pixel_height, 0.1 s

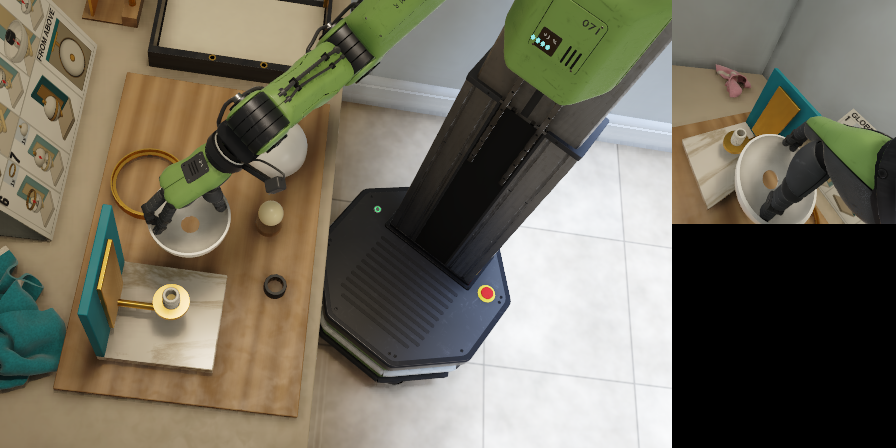R -54 1142 518, 0 100 0, -92 0 -38, 87, tips 17 -1 126, 23 102 126, 6 101 126, -10 40 66. Base. Camera 1357, 14 90 41, 99 -15 0

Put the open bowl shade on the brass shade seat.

R179234208500492500509t504459480i501510496m498537487r500500500 B500500500
